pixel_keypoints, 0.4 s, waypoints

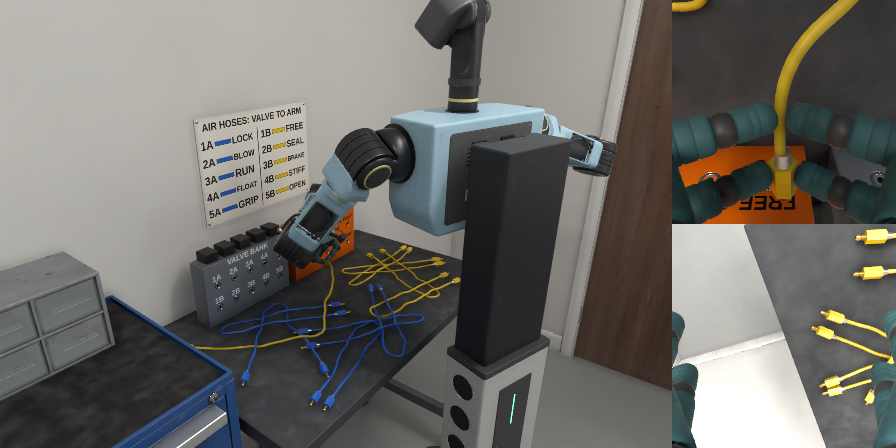R 443 -54 1508, 2 93 37, -84 22 -50, 112, tips 19 -66 131, 19 66 131, -19 66 131, -19 -66 131. L -48 120 1452, -4 91 41, -64 29 -71, 3, tips 19 9 109, 19 -11 109, -19 -14 108, -19 13 108. Base. Camera 1549, -2 -93 -37

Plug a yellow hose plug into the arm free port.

R642418500t500500500i500500500m500500500r500500500 L485520525482572527485570523t500496498i500505496m500503498r500497498 B500500500
